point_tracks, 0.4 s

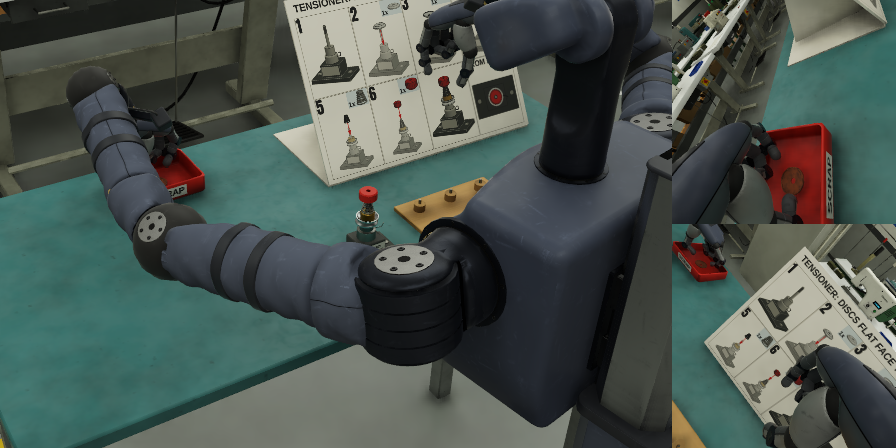R 169 -236 1496, -3 82 57, -79 -37 49, 29, tips 15 16 124, 15 77 125, 7 43 74, -10 40 66, -21 39 60. L -287 -76 1535, -2 82 58, -44 51 -74, 27, tips 16 -18 107, 16 -75 108, 6 -44 74, -10 -40 66, -21 -39 59. Base. Camera 852, 3 -82 -58
0: (450.6, -1.5, 1.427)
1: (456.7, 76.4, 1.484)
2: (430.2, 67.2, 1.508)
3: (0.015, 0.016, 0.124)
4: (0.015, 0.077, 0.125)
5: (0.007, 0.043, 0.074)
6: (-0.010, 0.040, 0.066)
7: (-0.021, 0.039, 0.060)
10: (148.8, 109.2, 1.465)
11: (147.0, 182.4, 1.517)
12: (163.9, 168.6, 1.552)
13: (0.016, -0.018, 0.107)
14: (0.016, -0.075, 0.108)
15: (0.006, -0.044, 0.074)
16: (-0.010, -0.040, 0.066)
17: (-0.021, -0.039, 0.059)
base: (0.000, 0.000, 0.000)

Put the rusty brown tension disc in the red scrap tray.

0: (450.7, -1.5, 1.427)
1: (456.9, 76.5, 1.484)
2: (430.1, 67.2, 1.508)
5: (0.007, 0.044, 0.074)
6: (-0.010, 0.040, 0.065)
10: (145.3, 78.0, 1.421)
11: (144.3, 154.7, 1.472)
12: (160.1, 140.7, 1.508)
14: (0.016, -0.076, 0.108)
